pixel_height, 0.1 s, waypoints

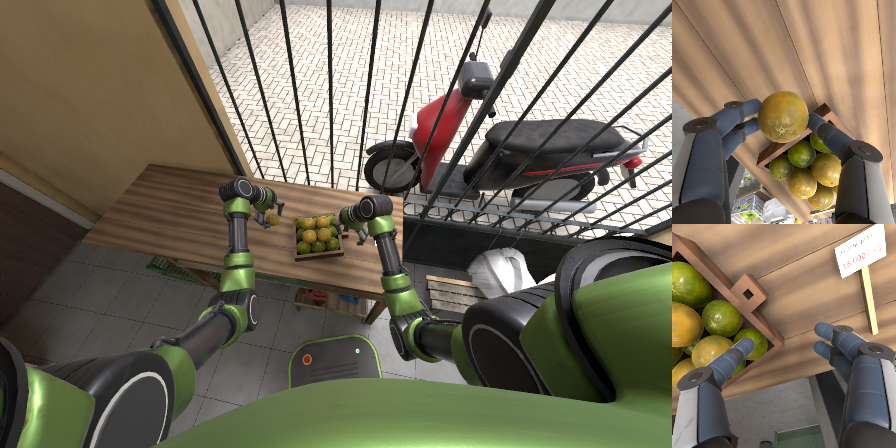R 54 745 417, 1 100 0, 89 -1 -45, 66, tips 0 -42 145, 12 41 147, -12 41 147. L -253 745 498, 0 100 -1, 67 0 74, 47, tips 0 32 145, 12 -32 147, -12 -32 146. Base. Camera 845, 0 84 53, 100 0 0

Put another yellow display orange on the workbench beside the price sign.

R329228121500519500501t500499500i500499500m500499500 L248218067500501501485t500492498i500507499m500506499 B500500500
